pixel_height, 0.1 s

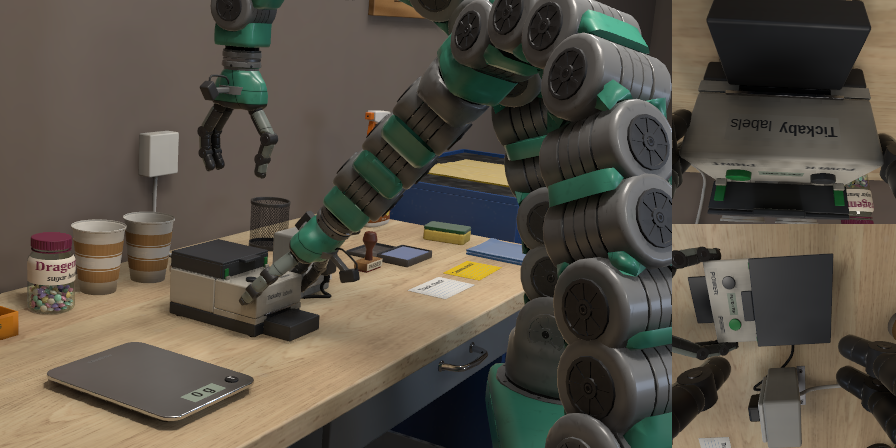R -139 245 1506, 0 100 0, -84 0 54, 71, tips 0 -45 146, 12 44 147, -12 43 147. L -66 421 1438, -54 77 35, -54 0 -84, 115, tips 0 66 146, 12 -66 147, -12 -66 147. Camera 488, 1 21 98, 100 -7 0

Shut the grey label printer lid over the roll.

R234158251500500500525t500486500i500514500m500515500 L274286067500500500485t500484503i500514503m500516503
